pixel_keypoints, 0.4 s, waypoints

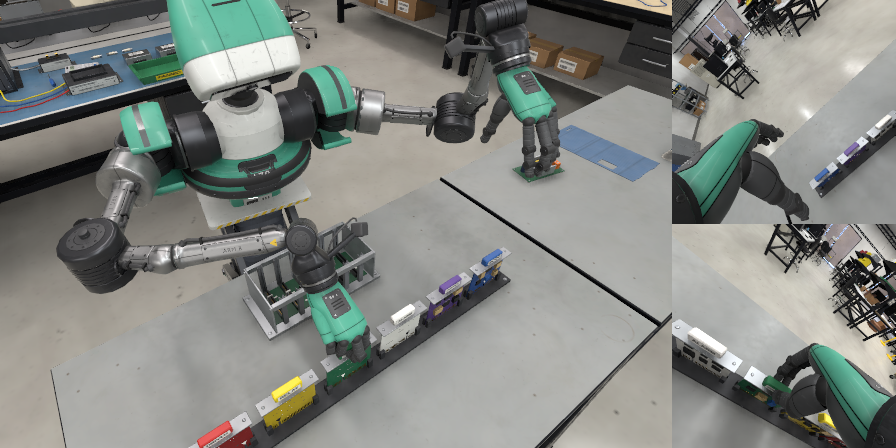R 22 214 727, 2 73 68, 57 55 -61, 8, tips 16 35 124, 25 58 125, 9 58 125, -10 42 57, -22 42 51. L 302 -125 727, 2 73 68, -43 -60 67, 96, tips 15 12 123, 21 -106 124, 4 -106 125, -13 -107 122, -28 -104 102. Camera 773, -2 -74 -68

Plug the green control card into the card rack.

R512607482508665480515677486t504534483i495482492m497483491r501499500l500500500 L690295500
